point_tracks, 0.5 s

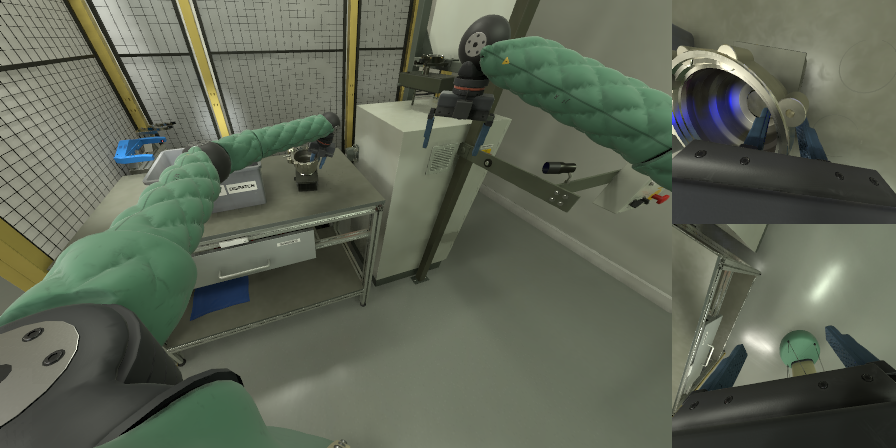R 297 -202 585, 0 77 64, 90 28 -34, 110. L -94 -280 1054, -33 59 74, 94 16 29, 36. Camera 561, 0 -77 -64
0: (466.0, 93.1, 0.508)
1: (423.3, 141.6, 0.607)
2: (476.7, 149.6, 0.563)
10: (322.3, 141.7, 0.965)
11: (320.8, 164.9, 1.062)
12: (309.2, 162.1, 1.045)

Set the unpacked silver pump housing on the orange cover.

10: (322.3, 141.9, 0.965)
11: (317.1, 164.2, 1.057)
12: (312.9, 163.2, 1.051)
